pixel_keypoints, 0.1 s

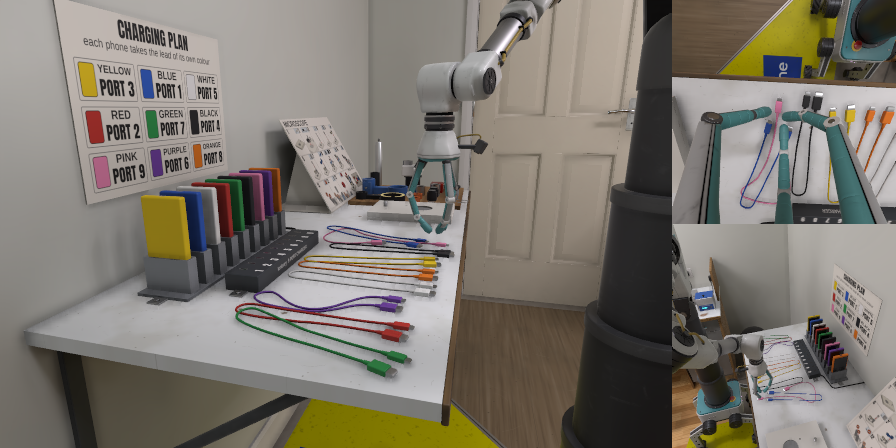R 211 8 927, 3 97 26, -70 20 -68, 19, tips 0 -29 200, 6 0 199, -11 7 200. Base. Camera 286, -2 -97 -25

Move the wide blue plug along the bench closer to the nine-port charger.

R594419505600501503585506506t500500500i500500500m500500500 B500500500
